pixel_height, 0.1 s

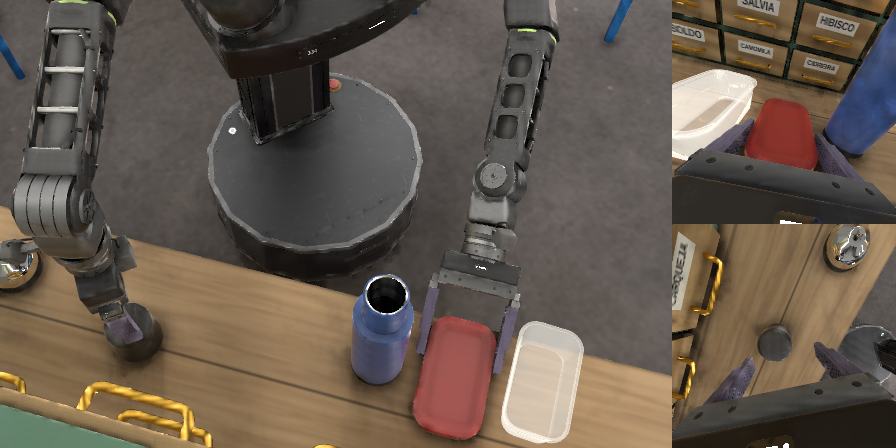R -299 913 374, 1 100 0, -36 0 93, 100. L 174 1004 323, -25 39 -89, -96 0 27, 99. Camera 1024, 0 88 47, 100 1 0

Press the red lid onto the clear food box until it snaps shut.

R121298111 L458354020500500500492
